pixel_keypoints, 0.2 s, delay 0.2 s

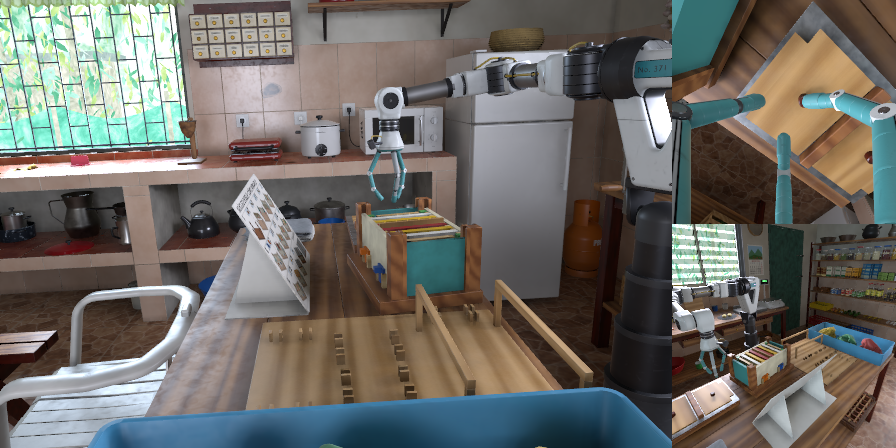R 169 -83 1546, 4 97 24, -23 -23 95, 45, tips 0 -29 200, 25 14 199, -25 14 199. Base. Camera 496, -4 -96 -26

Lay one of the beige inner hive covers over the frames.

R549434538554494536547485540t500500500i500500500m501499500 B500500500
